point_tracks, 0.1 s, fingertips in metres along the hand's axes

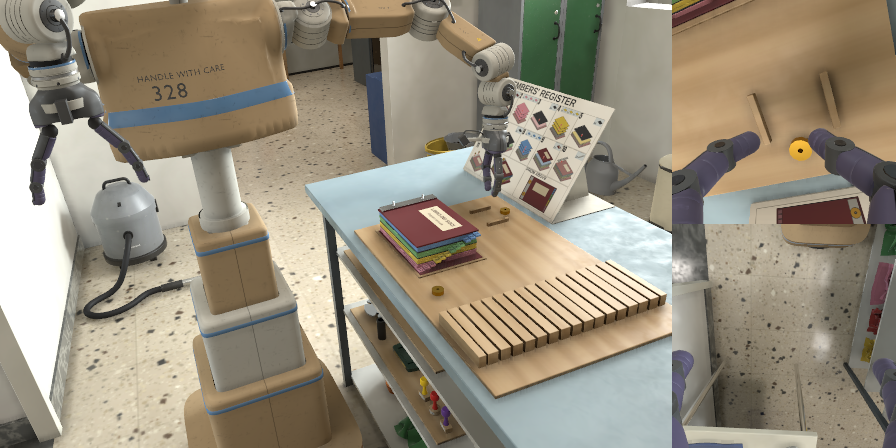R -362 -59 815, 10 88 46, 93 -24 26, 126, tips 0 -74 146, 0 74 147. L 388 -90 1377, 3 95 33, -5 -32 95, 35, tips 0 26 146, 0 -25 147. Base. Camera 679, -10 -88 -46
0: (64.4, 103.7, 0.760)
1: (37.6, 194.6, 0.796)
2: (141.4, 172.6, 0.835)
3 thumb: (0.000, -0.074, 0.146)
4 index: (0.000, 0.074, 0.147)
10: (493.2, 139.2, 1.338)
11: (487.0, 184.1, 1.403)
12: (493.9, 189.9, 1.351)
13 thumb: (0.000, 0.026, 0.146)
14 index: (0.000, -0.025, 0.147)
base: (0.000, 0.000, 0.000)

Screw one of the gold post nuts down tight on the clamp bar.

0: (64.4, 103.7, 0.760)
1: (37.6, 194.6, 0.796)
2: (141.3, 172.6, 0.835)
10: (499.4, 141.7, 1.340)
11: (489.2, 186.0, 1.406)
12: (505.1, 191.3, 1.362)
